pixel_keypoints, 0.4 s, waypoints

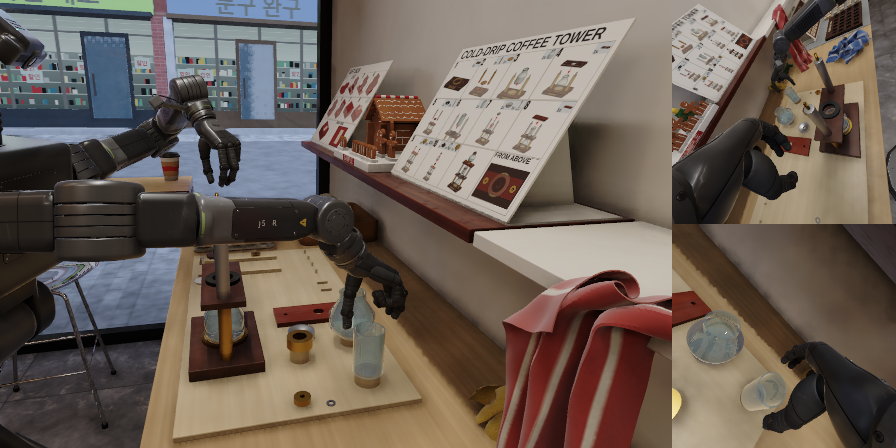R 62 164 803, -2 96 27, 87 -12 48, 80, tips 15 -1 125, 24 94 126, 6 95 126, -10 40 66, -22 39 59. L -274 -104 1037, -2 96 27, -82 -17 55, 30, tips 15 -24 124, 24 -70 125, 6 -69 125, -10 -40 66, -21 -39 60. Base. Camera 1281, 2 -96 -27

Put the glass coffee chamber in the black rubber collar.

R536569510t500500500i500500500m500500500r500500500l500500499 L379353500374430502390434498t500500500i500500500m500500500r500500500l500500500 B500500500
